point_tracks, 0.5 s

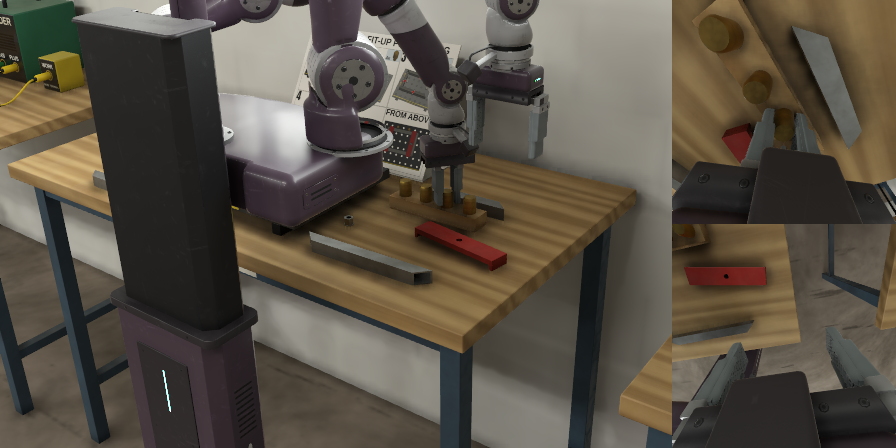R 262 -127 1335, 4 90 43, 77 25 -59, 94. L 215 -54 1668, 6 90 44, 98 -12 13, 24. Base. Camera 1603, -5 -90 -44
0: (507.7, 65.6, 1.283)
1: (472.5, 134.5, 1.369)
2: (537.7, 148.6, 1.302)
10: (446.1, 137.0, 1.615)
11: (457.0, 194.0, 1.671)
12: (435.1, 196.7, 1.665)
base: (0.000, 0.000, 0.000)

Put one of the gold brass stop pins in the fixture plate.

0: (507.8, 65.4, 1.283)
1: (472.7, 134.4, 1.369)
2: (537.8, 148.4, 1.302)
10: (446.6, 102.6, 1.587)
11: (451.7, 162.4, 1.641)
12: (441.5, 163.6, 1.638)
